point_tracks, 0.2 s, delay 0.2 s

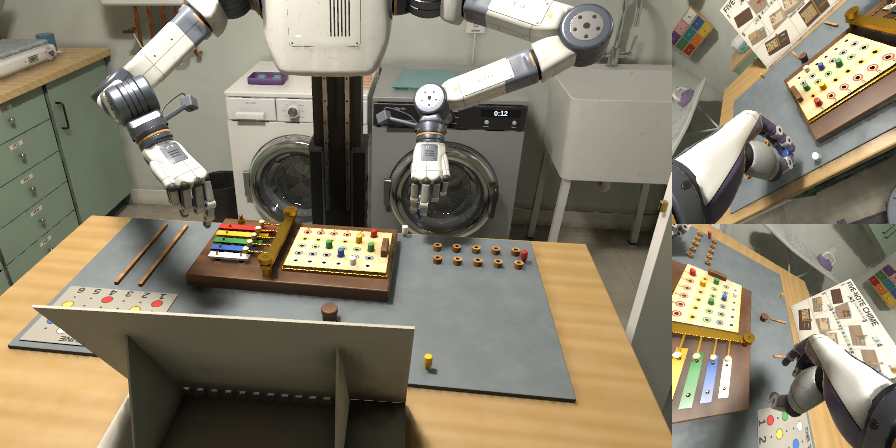R -250 -15 1012, 2 88 48, 78 29 -56, 30, tips 15 16 124, 15 77 125, 6 44 74, -10 40 66, -22 39 59. L 178 -34 1208, 2 88 48, 14 -47 87, 3, tips 15 -36 124, 24 -52 125, 6 -56 125, -10 -42 57, -22 -42 51. Base. Camera 1490, -2 -88 -48
0: (184.1, 151.6, 0.955)
1: (185.6, 210.9, 1.026)
2: (203.4, 218.7, 0.998)
3: (0.015, 0.016, 0.124)
4: (0.015, 0.077, 0.125)
5: (0.006, 0.044, 0.074)
6: (-0.010, 0.040, 0.066)
7: (-0.022, 0.039, 0.059)
10: (421.6, 154.0, 1.150)
11: (418.7, 204.5, 1.218)
12: (418.5, 209.4, 1.197)
13: (0.015, -0.036, 0.124)
14: (0.024, -0.052, 0.125)
15: (0.006, -0.056, 0.125)
16: (-0.010, -0.042, 0.057)
17: (-0.022, -0.042, 0.051)
base: (0.000, 0.000, 0.000)

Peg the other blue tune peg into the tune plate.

0: (184.1, 151.4, 0.955)
1: (185.6, 210.7, 1.026)
2: (203.3, 218.5, 0.998)
3: (0.016, 0.016, 0.124)
4: (0.015, 0.078, 0.125)
5: (0.006, 0.043, 0.073)
7: (-0.021, 0.039, 0.059)
10: (401.8, 143.6, 1.120)
11: (399.9, 196.3, 1.186)
12: (399.5, 200.5, 1.169)
13: (0.015, -0.046, 0.121)
14: (0.023, -0.047, 0.124)
15: (0.006, -0.050, 0.122)
